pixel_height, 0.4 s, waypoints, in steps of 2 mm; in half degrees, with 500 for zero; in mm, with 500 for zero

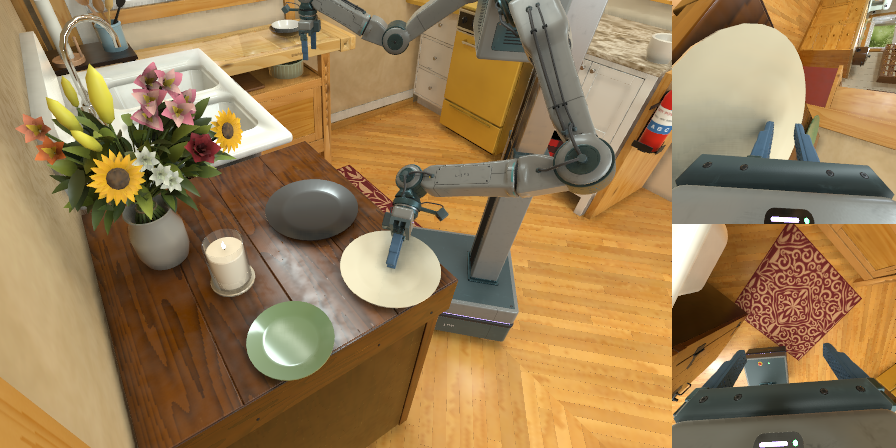R -107 563 1591, 0 100 0, 22 0 98, 110. L 127 702 616, -29 52 -80, -18 -86 -49, 29. Camera 1646, 0 68 73, 100 1 0

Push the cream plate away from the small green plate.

R309050542 L404255471501500499501
